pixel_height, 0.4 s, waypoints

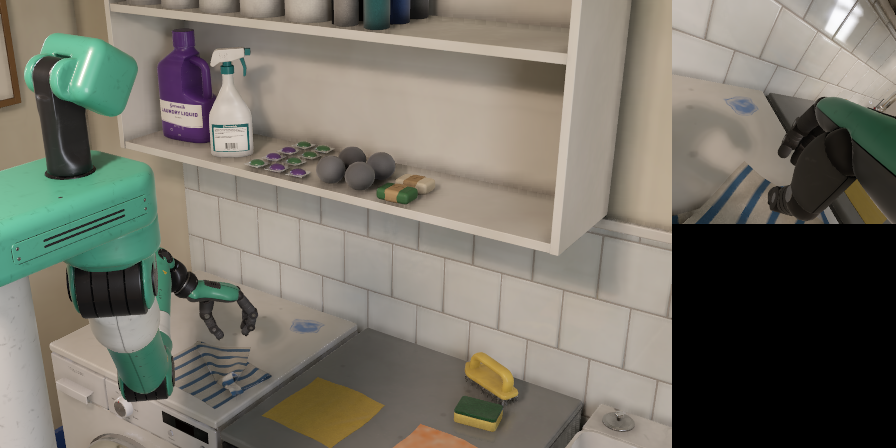R -272 1035 1853, 17 98 9, 96 -19 21, 42, tips 21 27 153, 30 90 155, 6 89 154. Camera 1124, -1 38 93, 100 1 0

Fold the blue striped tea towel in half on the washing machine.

R234320087490517520499t500500500m500500500
